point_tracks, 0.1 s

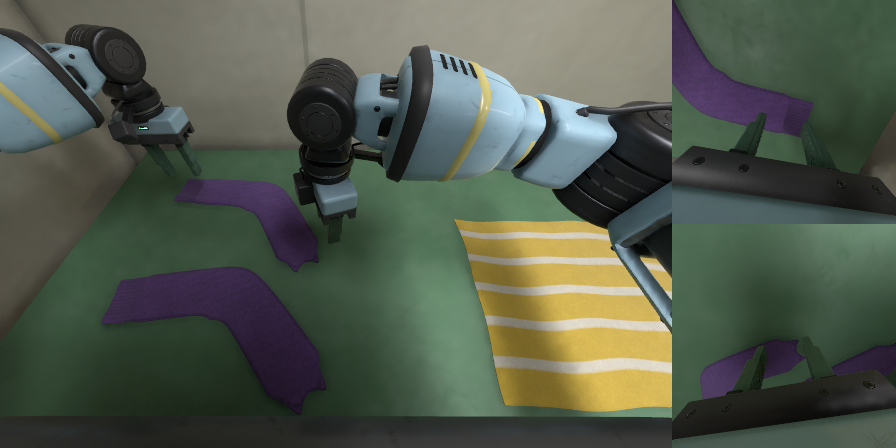R -13 -1 435, -1 60 80, 32 76 -56, 49. L -322 -116 531, 5 63 77, -100 -2 9, 49. Base. Head 0 51. Camera 1244, 0 -63 -78
0: (326.2, 168.5, 0.339)
1: (321.6, 207.7, 0.455)
2: (333.7, 238.1, 0.416)
10: (145.0, 112.4, 0.438)
11: (165.8, 167.9, 0.534)
12: (196.9, 167.9, 0.528)
base: (0.000, 0.000, 0.000)
head: (0.001, 0.889)

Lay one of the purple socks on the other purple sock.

0: (308.7, 182.0, 0.346)
1: (305.3, 217.7, 0.461)
2: (321.8, 246.7, 0.425)
10: (145.0, 118.2, 0.457)
11: (165.2, 170.7, 0.553)
12: (195.1, 170.9, 0.547)
